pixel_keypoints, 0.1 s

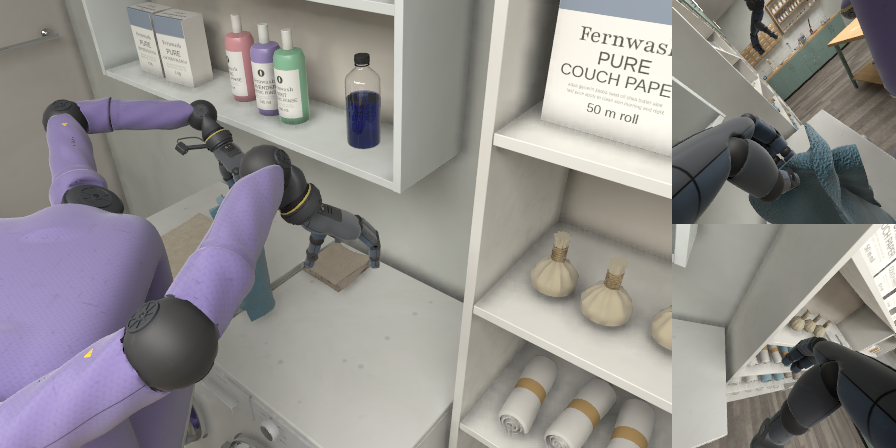R 9 55 891, 5 82 57, 100 -7 1, 83, tips 17 -11 104, 26 92 107, 7 92 107. L -223 -70 1317, 16 87 47, -72 -22 65, 5, tips 16 -26 106, 26 -47 108, 7 -47 108. Camera 1062, -5 -82 -57

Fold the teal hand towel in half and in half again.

R501453500 L391383500402453498406455502t505464483i500523485m500515492
